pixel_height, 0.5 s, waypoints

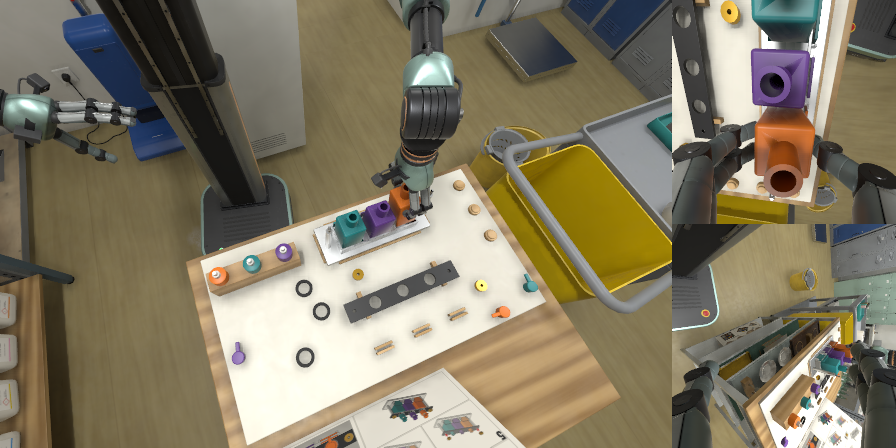R -399 496 376, 74 65 17, 65 -76 11, 126, tips 0 -75 146, 12 74 147, -12 74 147. L 174 563 295, 11 99 -6, -38 10 92, 44, tips 0 30 145, 12 -30 147, -12 -31 146. Base. Camera 692, 5 92 38, 100 -5 0

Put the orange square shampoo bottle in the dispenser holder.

R116137196t500500500i500500500m500500500 L405203110503500508486t500474491i500522494m500522494 B500500500
